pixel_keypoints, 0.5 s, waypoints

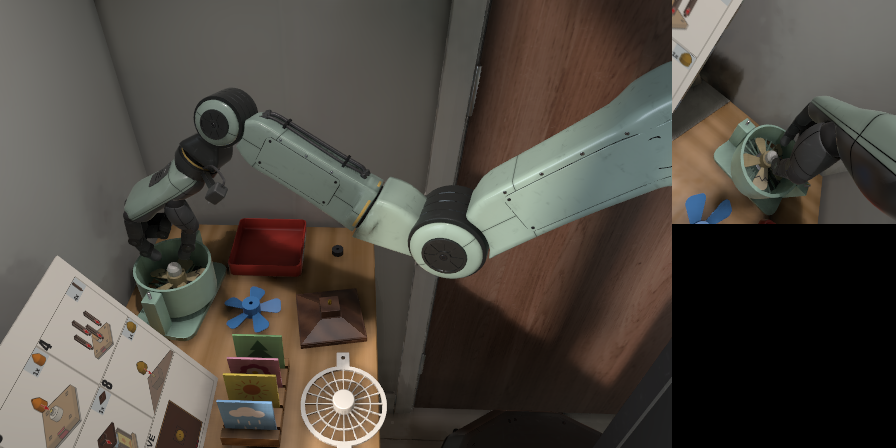R -272 45 809, 0 76 65, -100 4 -5, 12, tips 19 34 148, 20 79 149, 8 53 89, -13 49 79. Base. Camera 1426, 0 -76 -65

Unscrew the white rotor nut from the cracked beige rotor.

R324475527349557526327559521t500497501i500501501m499500500r500499500 B500500500
